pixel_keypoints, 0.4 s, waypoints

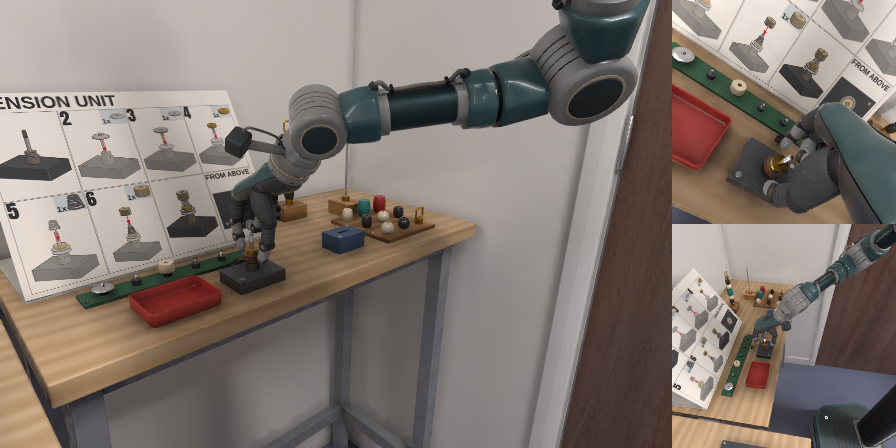R -125 35 680, -9 96 28, -69 -26 67, 25, tips 15 19 125, 15 75 125, 7 44 75, -9 40 66, -21 39 60. Base. Camera 1154, 2 -95 -31

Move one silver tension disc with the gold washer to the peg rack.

R419416503423541506408530499t500506500i500495500m500500500r500500500l500500500 B500500500
